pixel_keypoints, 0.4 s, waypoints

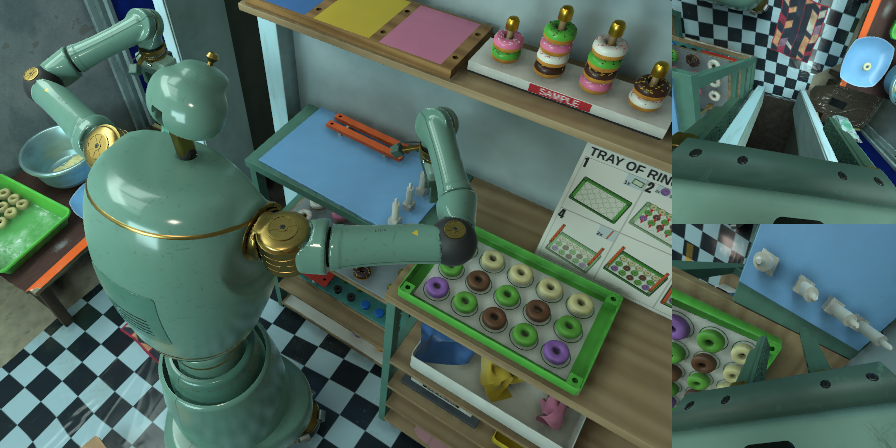R 233 -81 1343, 7 63 77, -11 -76 63, 40. L -472 -365 1535, 3 64 77, -82 -42 38, 110. Base. Camera 1105, -3 -64 -77

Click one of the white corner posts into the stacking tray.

R578380520577447519572421518 L319248500 B500500500
